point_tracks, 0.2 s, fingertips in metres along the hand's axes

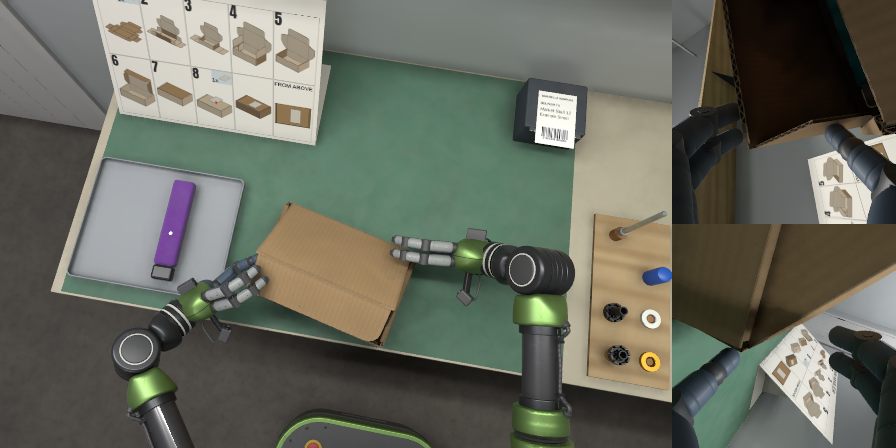R 127 38 918, -91 -14 38, -39 3 -92, 72, tips 0 -45 145, 12 44 147, -12 44 146. L -134 74 871, 86 -51 -8, -9 -30 95, 67, tips 0 43 146, 12 -41 147, -12 -41 147. Base. Camera 1760, 1 -26 -97
0: (474.7, 255.3, 0.872)
1: (412.8, 242.8, 0.960)
2: (399.2, 246.2, 0.875)
3 thumb: (0.000, -0.045, 0.145)
4 index: (0.012, 0.044, 0.147)
5 middle: (-0.012, 0.044, 0.146)
10: (196.9, 301.9, 0.880)
11: (257.3, 257.3, 0.912)
12: (254.5, 276.9, 0.829)
13 thumb: (0.000, 0.043, 0.146)
14 index: (0.012, -0.041, 0.147)
15 middle: (-0.012, -0.041, 0.147)
base: (0.000, 0.000, 0.000)

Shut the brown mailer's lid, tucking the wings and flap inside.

0: (459.0, 254.7, 0.879)
1: (399.4, 241.7, 0.968)
2: (384.2, 245.8, 0.884)
3 thumb: (0.000, -0.044, 0.146)
4 index: (0.012, 0.044, 0.146)
5 middle: (-0.012, 0.045, 0.146)
10: (197.2, 301.9, 0.880)
11: (257.5, 257.5, 0.910)
12: (254.8, 276.5, 0.831)
13 thumb: (0.000, 0.042, 0.145)
14 index: (0.012, -0.036, 0.146)
